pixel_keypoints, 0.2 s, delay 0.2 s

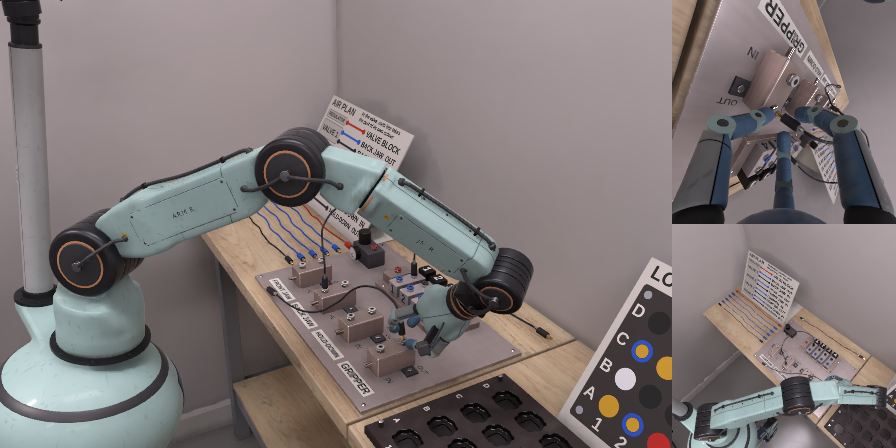R 126 188 1164, -47 42 78, -36 -90 26, 28, tips 0 -22 146, 19 11 147, -20 11 147. Camera 755, -2 -90 -44

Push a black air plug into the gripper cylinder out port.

R602604506574670499563638503t500500500i500500500m500500500
